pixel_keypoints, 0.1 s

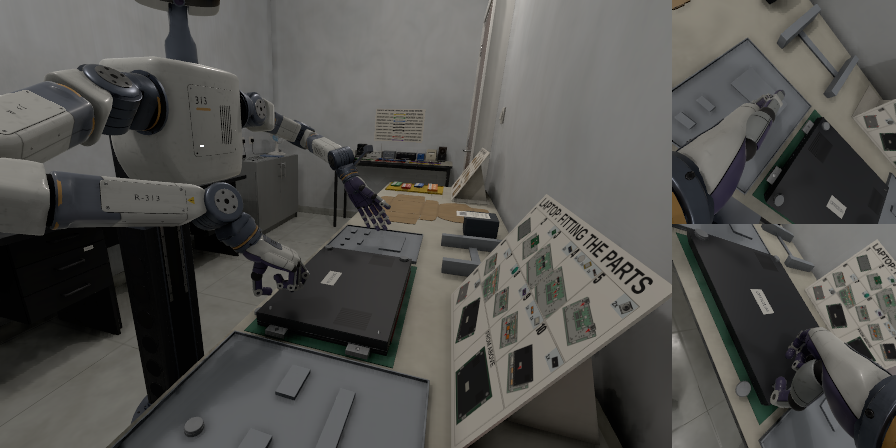R -111 143 657, -1 95 31, 96 -8 28, 19, tips 17 23 107, 17 71 108, 6 43 74, -10 40 66, -21 39 59. L 98 -30 1003, 0 74 -67, -68 -49 -54, 30, tips 56 -104 74, 27 -143 97, 4 -154 102, -18 -145 97, -40 -123 85. Base. Camera 380, 3 -95 -30

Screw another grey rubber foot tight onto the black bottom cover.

R431535425422626427446621431t500501500i500501500m500501499r500500500l500500500 L528446500527479502535489498t501500500i500500500m500501501r500500500l500500500
